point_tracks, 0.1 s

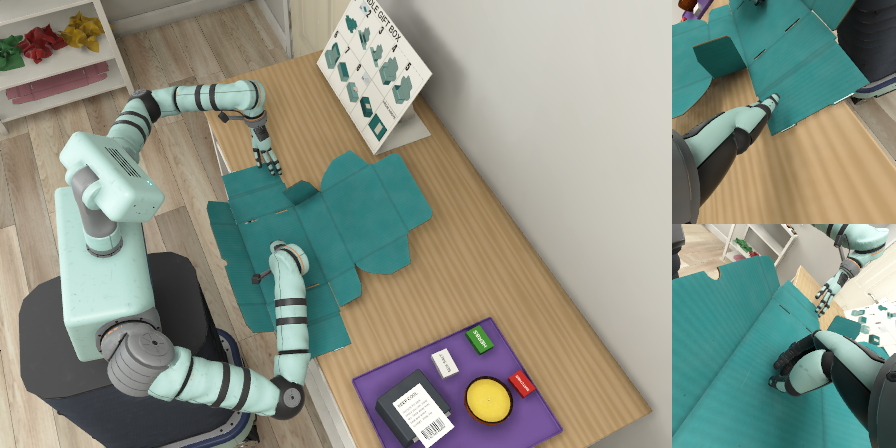R -148 105 1527, -7 54 84, -20 -83 52, 8, tips 12 29 104, 18 50 105, 3 49 105. L -225 -209 1719, -24 26 94, -59 -80 7, 25, tips 46 -87 62, 22 -121 81, 4 -130 82. Base. Camera 2202, 1 -54 -84
0: (276.5, 239.7, 1.426)
1: (278.1, 268.5, 1.520)
2: (276.4, 258.9, 1.535)
3: (0.012, 0.029, 0.104)
4: (0.018, 0.050, 0.105)
5: (0.003, 0.049, 0.105)
10: (262.3, 134.1, 1.607)
11: (252.7, 144.4, 1.721)
12: (261.8, 156.8, 1.718)
13: (0.046, -0.087, 0.062)
14: (0.022, -0.121, 0.081)
15: (0.004, -0.130, 0.082)
base: (0.000, 0.000, 0.000)

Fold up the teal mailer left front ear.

0: (277.1, 240.9, 1.430)
1: (278.4, 270.1, 1.522)
2: (276.7, 259.9, 1.538)
4: (0.018, 0.051, 0.105)
5: (0.003, 0.053, 0.107)
10: (260.6, 135.1, 1.608)
11: (250.9, 145.2, 1.721)
12: (259.5, 157.3, 1.719)
13: (0.046, -0.088, 0.062)
14: (0.022, -0.120, 0.082)
15: (0.006, -0.127, 0.086)
